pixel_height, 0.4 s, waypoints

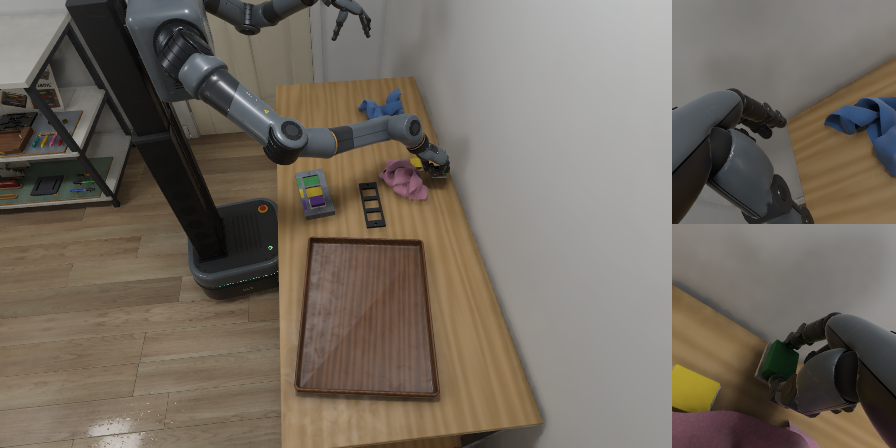R 292 905 857, 0 100 0, 100 0 -2, 7, tips 25 51 118, 29 106 123, 6 44 75, -13 40 66. L 46 702 1319, 0 100 0, -97 0 -25, 96, tips 17 13 122, 29 -106 123, 6 -107 125, -18 -107 121. Base. Camera 953, -1 81 59, 100 1 0

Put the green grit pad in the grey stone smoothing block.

R431157110500499500493t502516491i498483504m500500500r500500499 L351016312 B500500500
